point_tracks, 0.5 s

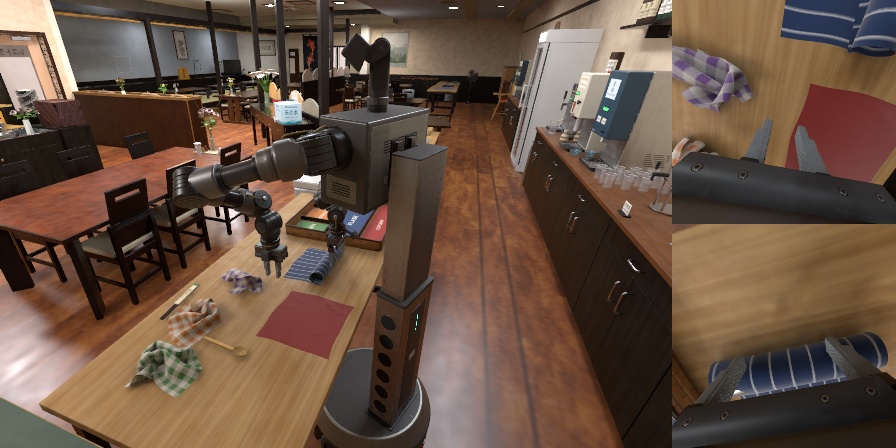R 4 142 1443, -1 89 45, -35 42 -84, 110. L -234 184 1250, -1 89 45, 93 17 -32, 33. Base. Camera 841, 0 -89 -45
0: (336.1, 231.3, 1.389)
1: (340.9, 248.6, 1.498)
2: (330.4, 263.7, 1.389)
10: (269.8, 244.4, 1.196)
11: (278.6, 273.8, 1.241)
12: (266.2, 270.7, 1.258)
base: (0.000, 0.000, 0.000)

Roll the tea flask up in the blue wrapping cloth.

0: (331.9, 230.8, 1.398)
1: (337.0, 248.1, 1.506)
2: (326.2, 263.0, 1.397)
10: (269.8, 244.4, 1.196)
11: (278.6, 273.7, 1.241)
12: (266.2, 270.7, 1.258)
base: (0.000, 0.000, 0.001)
